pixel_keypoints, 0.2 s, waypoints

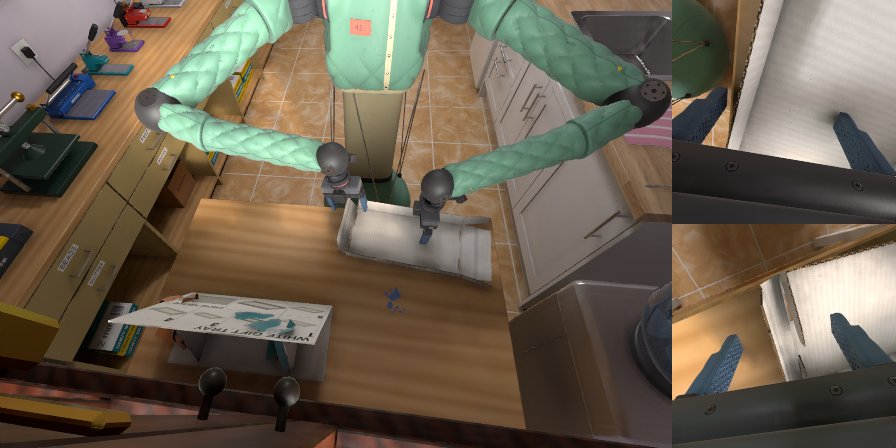R 42 -55 975, 26 55 79, 94 6 -34, 90. L 277 1 985, 6 48 88, -11 87 -47, 109. Base. Camera 868, -5 -53 -85

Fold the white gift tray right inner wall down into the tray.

R498433499492470499525472499 L593474510586530512585474510 B500500500
